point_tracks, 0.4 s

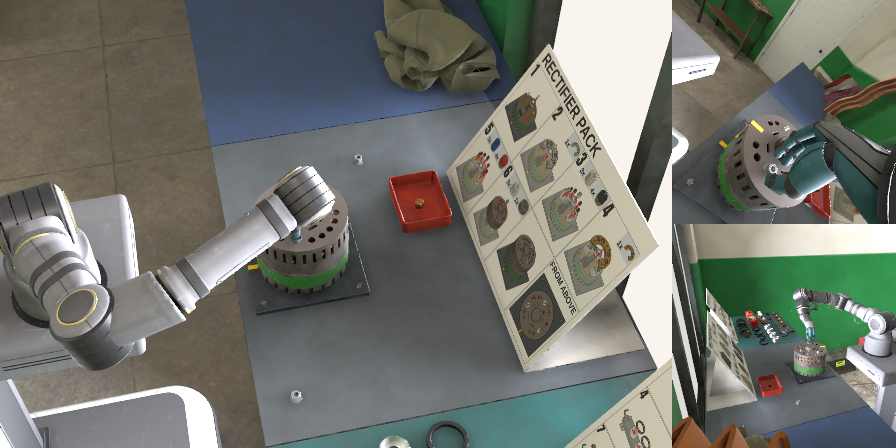R -62 6 1483, 2 64 77, -11 -76 64, 21, tips 13 23 104, 20 56 105, 5 56 105. Base. Camera 1279, -2 -65 -76
0: (289.3, 172.6, 1.391)
1: (295.0, 237.4, 1.470)
2: (292.6, 216.9, 1.496)
3: (0.013, 0.023, 0.104)
4: (0.020, 0.056, 0.105)
5: (0.005, 0.056, 0.105)
base: (0.000, 0.000, 0.000)

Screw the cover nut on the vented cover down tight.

0: (290.8, 171.7, 1.392)
1: (306.0, 232.3, 1.476)
2: (283.6, 221.3, 1.491)
4: (0.021, 0.057, 0.105)
